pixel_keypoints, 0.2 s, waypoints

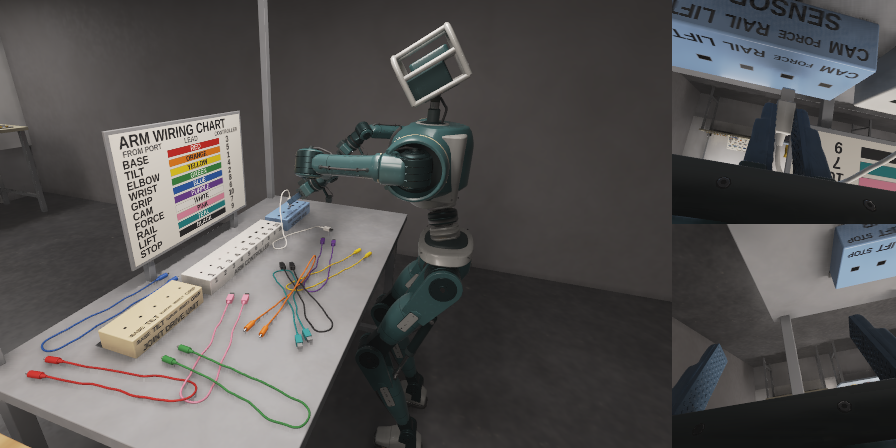R -13 -268 1652, -63 61 47, -31 36 -88, 110. L -179 -95 1484, -75 47 47, -32 36 -88, 15. Base. Camera 598, 3 -92 -39

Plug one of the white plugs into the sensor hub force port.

R513382500 L475442503453467507455464498 B500500500
